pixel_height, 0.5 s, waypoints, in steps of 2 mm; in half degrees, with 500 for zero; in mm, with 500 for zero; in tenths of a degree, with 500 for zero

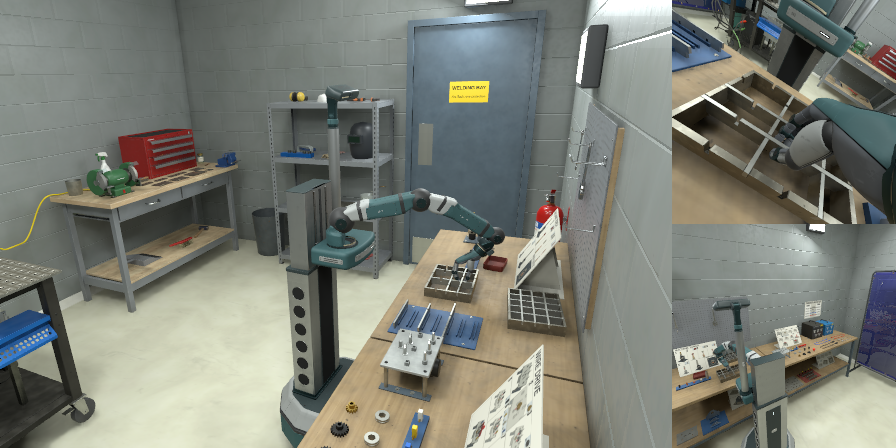R 521 866 1760, -11 97 -22, -92 -2 38, 9, tips 16 35 124, 21 59 125, 5 59 125. Base. Camera 900, -1 32 95, 100 3 0

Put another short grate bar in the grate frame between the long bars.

R461276024500501500504t500498500i500503501m499502500 B500500500
